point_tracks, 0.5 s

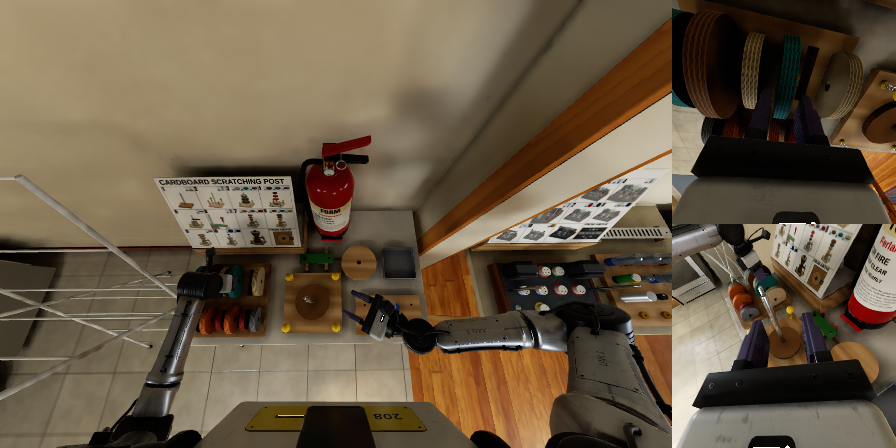R 43 212 594, -86 -30 41, 44 -83 33, 42. L -379 203 785, 0 19 98, 100 -1 0, 30. Base. Head 0 69. Camera 912, 0 -36 -93
0: (395.4, 324.9, 0.544)
1: (346.3, 314.3, 0.584)
2: (356.2, 292.0, 0.604)
10: (208.0, 283.4, 0.668)
11: (234.1, 280.9, 0.785)
12: (219.8, 281.0, 0.785)
base: (0.000, 0.000, 0.000)
head: (0.001, 1.201)

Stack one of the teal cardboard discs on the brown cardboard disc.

0: (395.4, 324.9, 0.544)
1: (346.4, 314.3, 0.583)
2: (356.2, 292.0, 0.604)
10: (212.8, 282.8, 0.694)
11: (237.4, 280.4, 0.812)
12: (223.6, 280.6, 0.812)
